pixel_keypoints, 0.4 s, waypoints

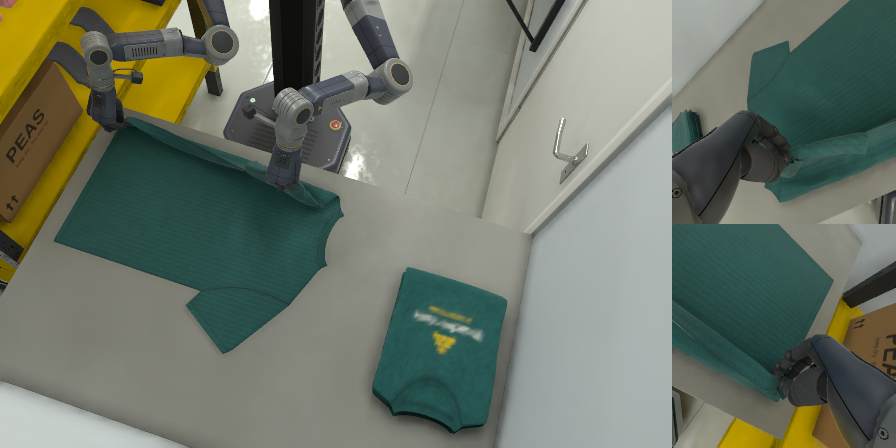R -593 -288 1549, 4 11 99, -30 95 -9, 0, tips 13 49 121, 26 54 125, 3 58 126, -12 50 122, -28 52 109. L -136 -126 1410, 3 11 99, 31 -95 10, 0, tips 14 -50 120, 19 -60 126, 3 -55 125, -12 -50 122, -28 -52 109. Base. Camera 1409, 6 -40 -91

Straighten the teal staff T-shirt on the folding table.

R263341501286349501283359502t506525486i493483492m502487494r500500500l500500500 L431455515441455513438466514t505478487i501524490m501509495l500499500 B500500500
